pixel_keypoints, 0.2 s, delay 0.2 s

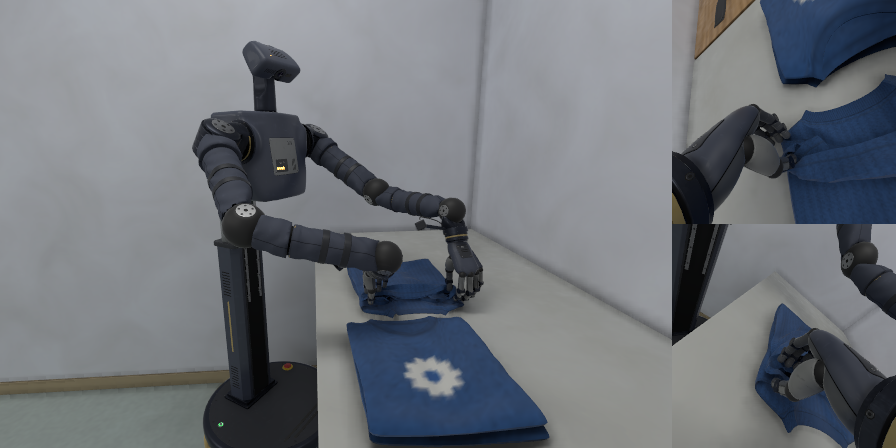R 92 191 952, 1 87 50, -3 -50 87, 26, tips 15 26 125, 21 67 125, 4 67 125, -12 68 122, -28 70 109. L 322 185 959, -5 90 44, -26 -44 86, 27, tips 15 -26 124, 21 -67 125, 4 -68 125, -12 -68 121, -28 -70 109. Base. Camera 447, -2 -97 -23

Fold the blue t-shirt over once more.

R535532499534597496532584490t500500500i500500500m500500500r500500500l500500500 L625527497613581489621592496t500500500i500500500m500500500r500500500l500501500 B500500500
